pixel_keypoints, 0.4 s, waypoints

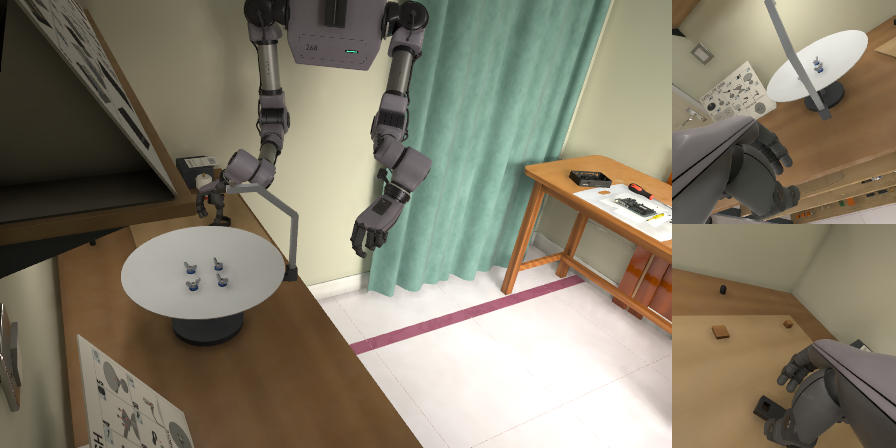R -387 -24 1556, -12 89 44, -85 -32 41, 43, tips 15 18 125, 23 76 126, 5 76 126, -11 40 66, -27 38 59. L 74 58 1214, -9 86 50, 74 -28 61, 23, tips 15 -28 124, 22 -66 125, 5 -65 125, -11 -40 66, -27 -38 60. Base. Camera 857, 9 -86 -50

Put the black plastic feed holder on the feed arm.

R375450510382508511367498511t500500500i500500500r500500500l500500499 L536469500537530502522540498t500500500i500500500m500500500r500500500l500500500
